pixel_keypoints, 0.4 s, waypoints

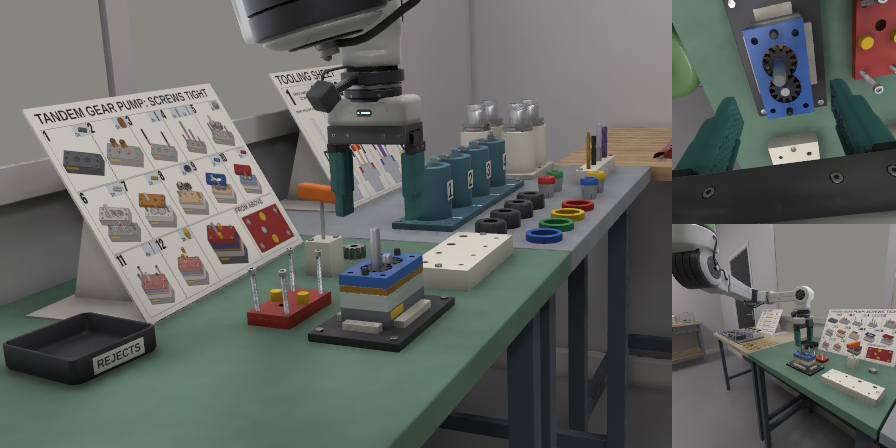R 48 -20 975, 6 98 22, -88 -5 47, 75. Base. Camera 1169, -6 -98 -21

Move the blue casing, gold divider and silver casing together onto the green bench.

R540422517584581517509571516 B500500500
